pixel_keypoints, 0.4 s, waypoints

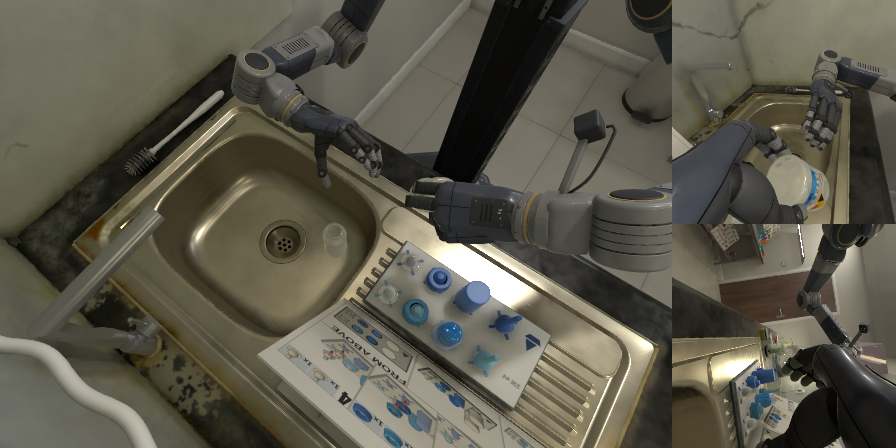R 26 -88 655, 29 92 26, 91 -19 -37, 81, tips 15 -1 125, 21 95 125, 4 94 126, -12 95 122, -28 95 107. L 154 -40 544, -10 -11 99, 99 7 11, 50, tips 15 -12 124, 24 -77 126, 6 -77 125, -10 -43 56, -22 -42 51. Base. Camera 835, -4 -41 -91

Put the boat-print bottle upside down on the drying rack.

R495348492481440545527452514t500500500i500500501m500500500r500500500l500500500 L678474434651492446613490454t502481497i499510499m500509498r500500500l500500500 B500500500
